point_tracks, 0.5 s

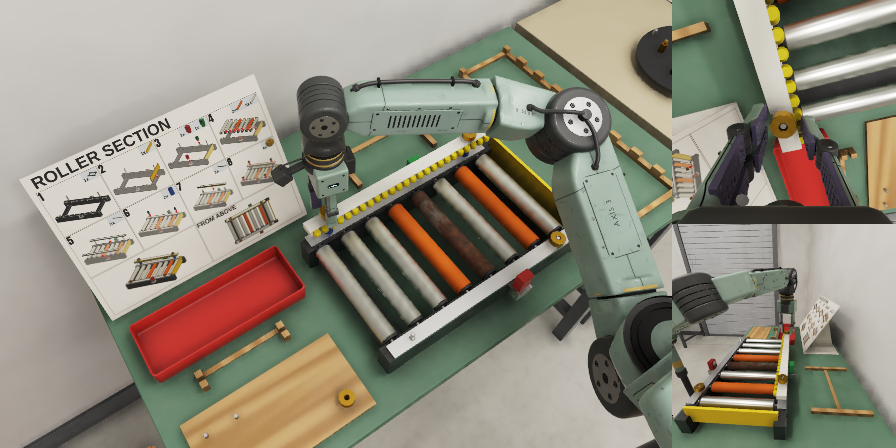R -16 -27 1002, 2 55 84, 32 79 -52, 36. Base. Camera 1815, -2 -55 -84
0: (323.8, 164.8, 0.901)
1: (321.1, 195.7, 1.016)
2: (331.0, 220.3, 0.987)
base: (0.000, 0.000, 0.000)

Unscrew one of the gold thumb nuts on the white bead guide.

0: (324.0, 164.9, 0.901)
1: (323.1, 200.0, 1.010)
2: (329.3, 215.9, 0.992)
